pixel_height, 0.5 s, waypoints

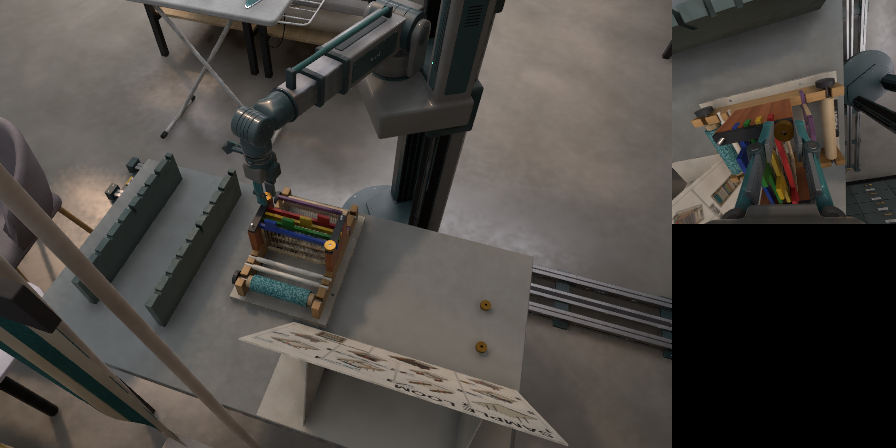R -183 930 772, 0 100 0, 49 0 87, 24. Base. Camera 1109, -1 81 59, 100 1 0

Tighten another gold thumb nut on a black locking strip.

R265194179500653500476 B500500500
